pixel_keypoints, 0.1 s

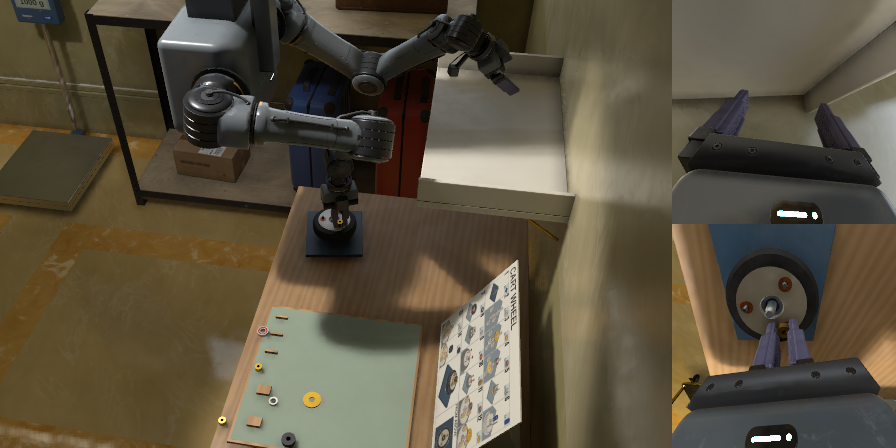R 11 -9 2006, 2 72 69, 98 -15 13, 16. L 441 -383 1841, 66 32 68, -5 -88 47, 94. Base. Camera 1459, -2 -73 -69

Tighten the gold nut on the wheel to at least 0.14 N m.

R502445500499494501506493500 L646241500 B500500500
